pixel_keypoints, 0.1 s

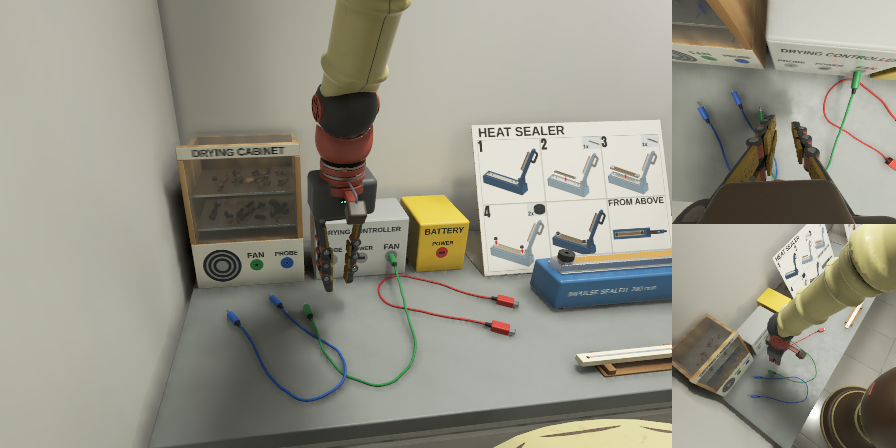R 3 79 700, -3 83 56, 97 -11 23, 24. Base. Camera 461, 0 -90 -44

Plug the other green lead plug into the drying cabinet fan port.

R487494484472588486498583487 B500500500
